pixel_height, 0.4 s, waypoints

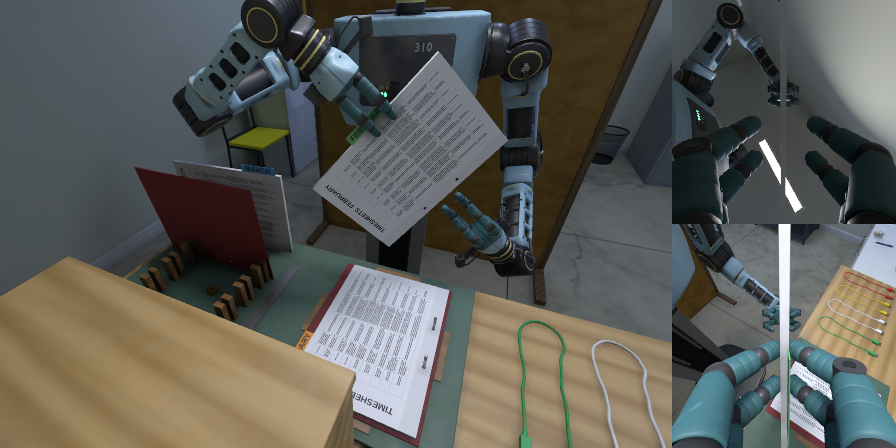R 67 168 538, 71 70 2, 11 -8 -99, 0, tips 19 -8 130, 19 8 131, -19 8 131, -19 -8 130. L 232 359 546, -71 -71 -4, 12 -6 -99, 39, tips 18 28 131, 19 -28 131, -19 -28 131, -19 28 131. Base. Camera 519, -3 57 82, 100 5 0

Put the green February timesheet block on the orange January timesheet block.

R379119352500500499501t500527483i500460467m500461468r500537471 L440191205500501500499t500500500i500500500m500500500r500500500 B500500500
